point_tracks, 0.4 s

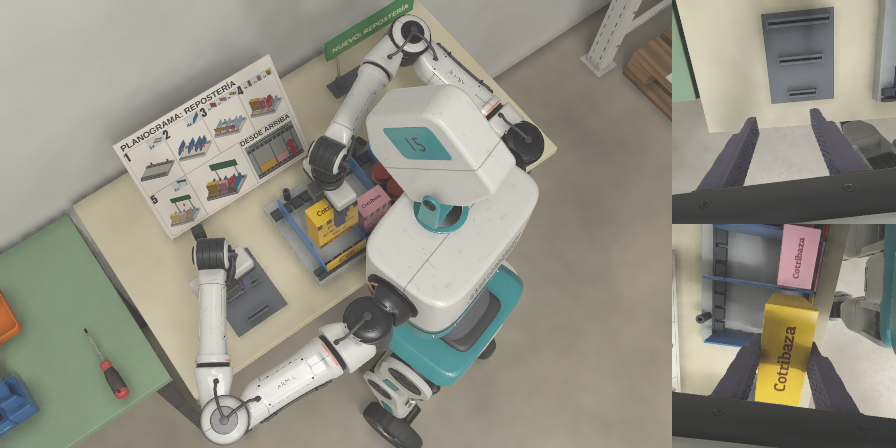R -9 -29 1781, 3 39 92, 58 74 -34, 50. L -224 158 1743, 3 39 92, 78 -58 22, 64. Base. Camera 1852, -3 -39 -92
0: (329.0, 186.1, 1.671)
1: (321.8, 198.2, 1.793)
2: (340.0, 221.6, 1.769)
10: (222.7, 278.1, 1.633)
11: (247.1, 284.7, 1.753)
12: (215.6, 308.2, 1.734)
base: (0.000, 0.000, 0.000)

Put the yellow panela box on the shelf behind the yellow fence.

0: (329.1, 188.1, 1.681)
1: (323.2, 201.7, 1.801)
2: (338.7, 221.6, 1.781)
10: (222.8, 278.2, 1.633)
11: (247.2, 284.9, 1.753)
12: (215.7, 308.3, 1.734)
